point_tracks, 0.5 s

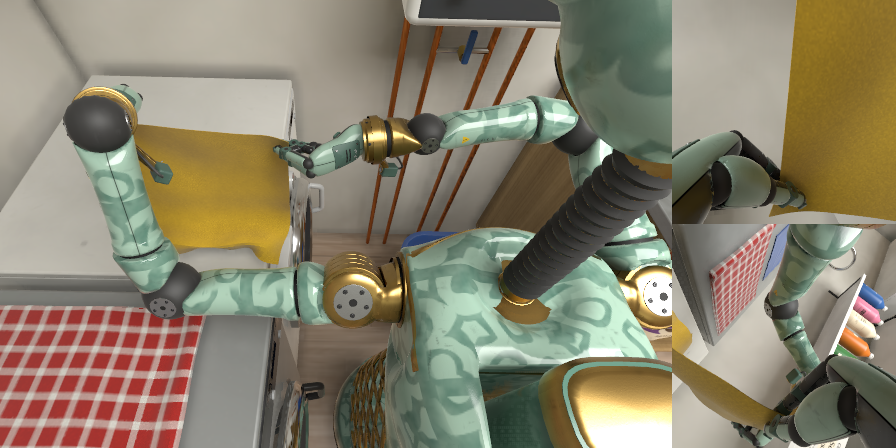R -76 -111 512, -85 -32 42, -52 62 -58, 0, tips 11 34 105, 14 45 106, 5 38 53. L -330 -143 528, -65 23 73, -12 91 -39, 0, tips 16 -37 105, 14 -44 106, 5 -38 53. Camera 1439, 2 -56 -83
0: (354.6, 168.0, 0.463)
1: (286.5, 143.5, 0.518)
2: (278.1, 150.3, 0.507)
3: (0.011, 0.034, 0.105)
4: (0.014, 0.045, 0.106)
5: (0.005, 0.038, 0.053)
10: (132.5, 86.2, 0.441)
11: (111.7, 132.7, 0.524)
12: (116.6, 121.9, 0.532)
13: (0.016, -0.037, 0.105)
14: (0.014, -0.044, 0.106)
15: (0.005, -0.038, 0.053)

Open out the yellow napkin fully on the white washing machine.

0: (348.6, 161.4, 0.550)
1: (299.5, 145.3, 0.626)
2: (291.1, 148.2, 0.613)
3: (0.015, 0.054, 0.097)
4: (0.018, 0.025, 0.097)
10: (171.8, 91.5, 0.547)
11: (152.9, 135.0, 0.631)
12: (157.1, 126.7, 0.641)
13: (0.015, -0.058, 0.097)
14: (0.017, -0.026, 0.097)
15: (0.005, -0.038, 0.052)
